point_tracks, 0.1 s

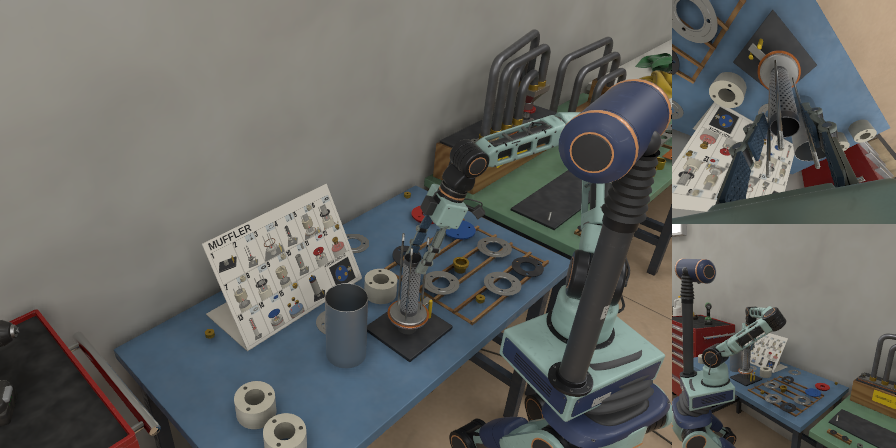R 201 82 1467, -34 81 48, 23 56 -79, 54. Base. Camera 1144, 0 -82 -57
0: (438.0, 216.5, 1.410)
1: (412.3, 247.6, 1.497)
2: (422.7, 266.1, 1.438)
base: (0.000, 0.000, 0.000)

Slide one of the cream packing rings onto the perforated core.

0: (438.5, 214.9, 1.408)
1: (410.0, 241.4, 1.511)
2: (426.1, 269.8, 1.420)
